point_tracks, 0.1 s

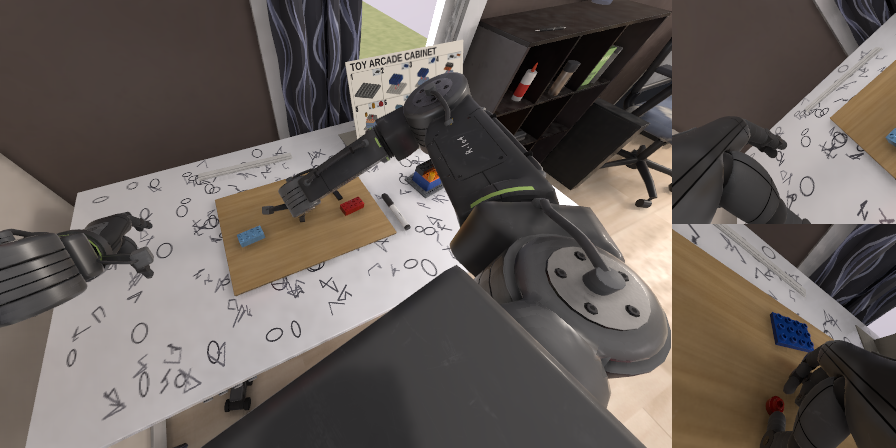R -95 -31 713, 0 58 81, -8 -81 58, 11, tips 15 23 90, 14 56 91, 6 36 62, -8 34 56, -18 33 50. L -335 43 434, -7 44 90, 39 84 -38, 81, tips 12 8 104, 20 -86 105, 5 -87 105, -9 -34 55, -18 -33 50. Base. Head -33 55. Camera 1284, 0 -58 -82
0: (296.7, 182.2, 0.615)
1: (301.8, 216.3, 0.704)
2: (301.9, 207.9, 0.722)
3: (0.015, 0.023, 0.090)
4: (0.014, 0.056, 0.091)
5: (0.006, 0.036, 0.062)
6: (-0.008, 0.034, 0.056)
7: (-0.018, 0.033, 0.050)
10: (87.1, 215.3, 0.327)
11: (146.8, 273.6, 0.415)
12: (141.2, 223.2, 0.453)
13: (0.012, 0.008, 0.104)
14: (0.020, -0.086, 0.105)
15: (0.005, -0.087, 0.105)
16: (-0.009, -0.034, 0.055)
17: (-0.018, -0.033, 0.050)
base: (0.000, 0.000, 0.000)
head: (-0.578, 0.953)

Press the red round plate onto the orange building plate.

0: (295.7, 182.7, 0.615)
1: (300.9, 216.9, 0.703)
2: (301.0, 208.4, 0.721)
4: (0.015, 0.056, 0.091)
5: (0.006, 0.036, 0.063)
10: (87.1, 215.4, 0.327)
11: (146.8, 273.6, 0.415)
12: (141.2, 223.2, 0.453)
13: (0.013, 0.008, 0.104)
14: (0.020, -0.085, 0.105)
